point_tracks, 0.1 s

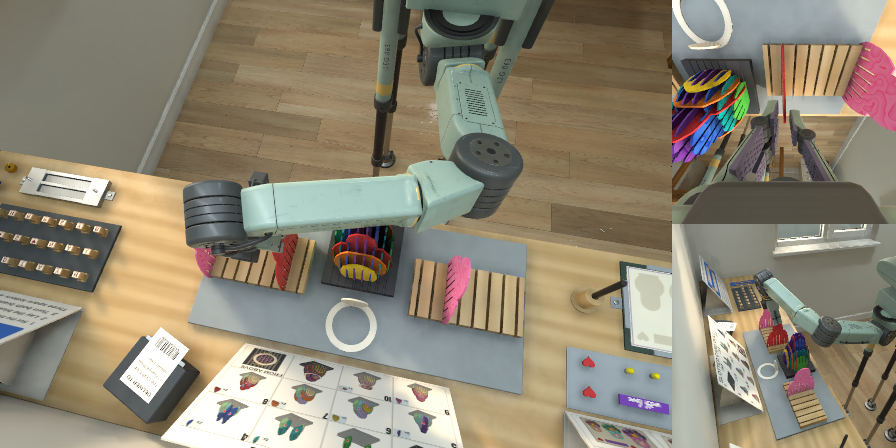R -113 25 696, 11 14 98, -98 -17 13, 14. Camera 1650, -6 -38 -92
0: (249.3, 228.4, 0.578)
1: (280.2, 238.8, 0.693)
2: (261.8, 235.4, 0.698)

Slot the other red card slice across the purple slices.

0: (251.3, 230.1, 0.583)
1: (281.6, 240.1, 0.699)
2: (263.4, 236.7, 0.703)
